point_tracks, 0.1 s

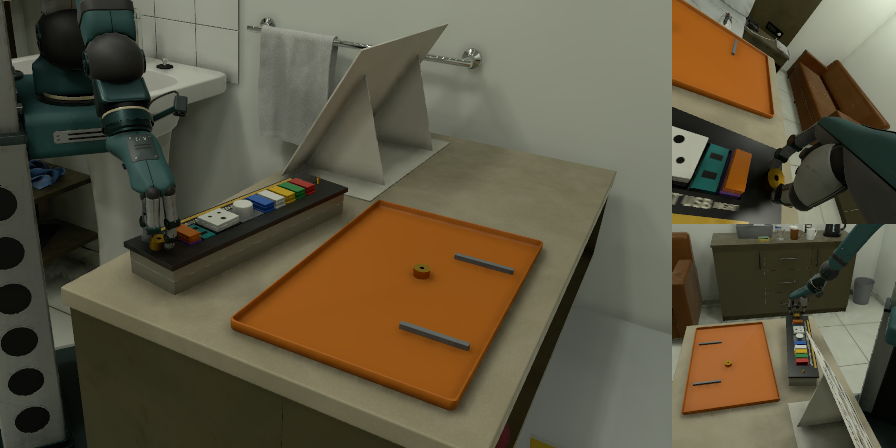R -237 17 887, -6 90 42, 48 40 -78, 3, tips 6 34 124, 26 60 126, 6 44 70. Base. Camera 475, 6 -90 -43
0: (151.3, 149.7, 0.836)
1: (153.8, 232.2, 0.896)
2: (158.6, 239.5, 0.878)
3: (0.006, 0.034, 0.124)
4: (0.026, 0.060, 0.126)
5: (0.006, 0.044, 0.070)
base: (0.000, 0.000, 0.000)

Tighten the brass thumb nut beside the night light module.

0: (150.8, 149.7, 0.837)
1: (153.8, 232.7, 0.895)
2: (157.8, 238.9, 0.880)
3: (0.016, 0.042, 0.121)
4: (0.019, 0.050, 0.121)
5: (0.006, 0.044, 0.069)
